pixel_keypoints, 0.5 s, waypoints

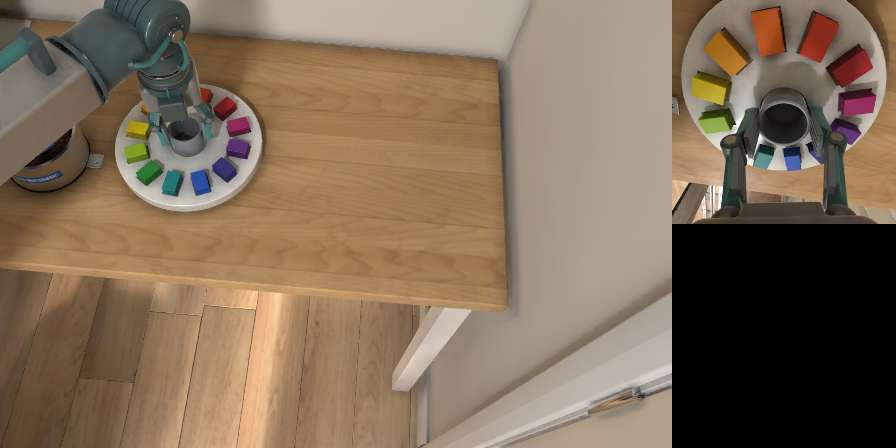R -218 -134 892, -4 43 90, 98 -18 12, 48. Base. Camera 801, 4 -43 -90

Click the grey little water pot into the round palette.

R334291512331374511372363509 B500500500
